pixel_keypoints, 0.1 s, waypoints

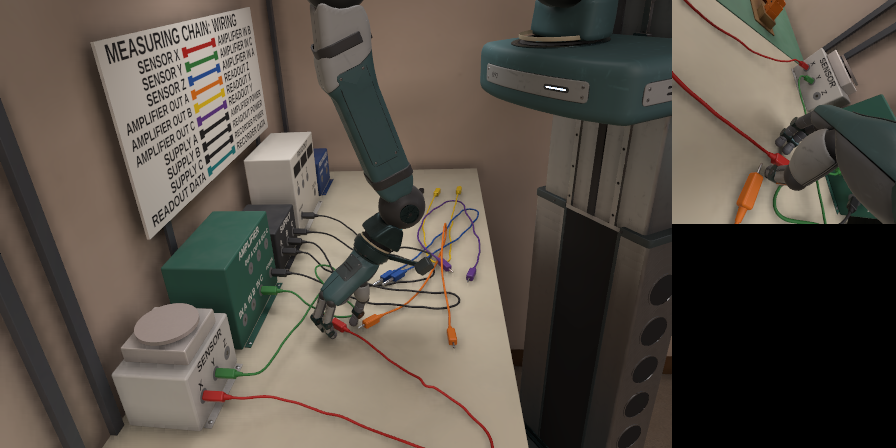R 12 176 893, -2 80 59, -87 28 -41, 29, tips 16 25 124, 23 71 125, 6 68 125. Base. Camera 567, -9 -89 -44

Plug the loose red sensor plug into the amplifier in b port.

R506573503517639504491656502t500498500i500504500m500500500 B500500499
